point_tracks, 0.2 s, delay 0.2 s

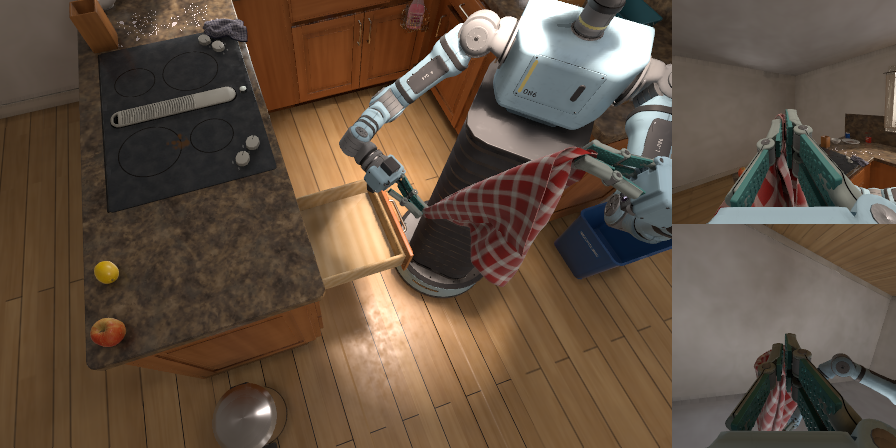R 195 -34 878, 65 75 -16, 72 -52 45, 2. L 349 -88 505, -93 -37 -10, 29 -86 43, 3. Camera 1970, 0 -44 -90
0: (383.0, 172.7, 0.897)
1: (413.6, 211.3, 0.873)
2: (419.3, 206.6, 0.883)
10: (661.5, 191.8, 0.517)
11: (588.7, 152.6, 0.510)
12: (588.7, 165.9, 0.500)

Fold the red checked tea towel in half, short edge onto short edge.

0: (382.6, 172.1, 0.896)
1: (413.3, 210.8, 0.875)
2: (418.4, 206.5, 0.884)
10: (661.8, 191.8, 0.516)
11: (589.5, 153.3, 0.508)
12: (589.5, 164.6, 0.499)
